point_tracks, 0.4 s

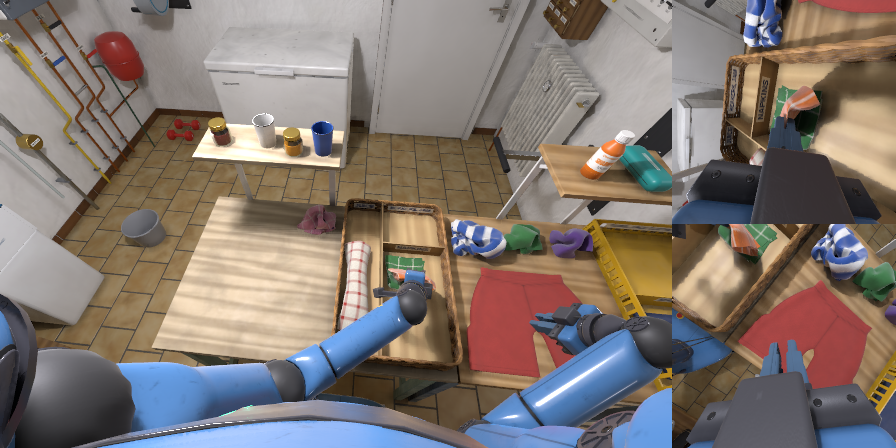R 475 229 677, -11 20 97, 72 -66 21, 12. L 237 159 863, 32 -12 94, -7 99 15, 3. Base. Head 6 54. Camera 917, 0 -58 -81
0: (589.4, 330.1, 0.560)
1: (536.0, 326.9, 0.674)
2: (544.0, 316.8, 0.681)
10: (412.2, 290.5, 0.750)
11: (414.8, 280.5, 0.865)
12: (415.6, 273.1, 0.861)
base: (0.000, 0.000, 0.000)
head: (0.100, 0.946)

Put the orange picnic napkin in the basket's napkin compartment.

10: (411.3, 299.2, 0.747)
11: (413.8, 289.7, 0.862)
12: (414.7, 282.0, 0.859)
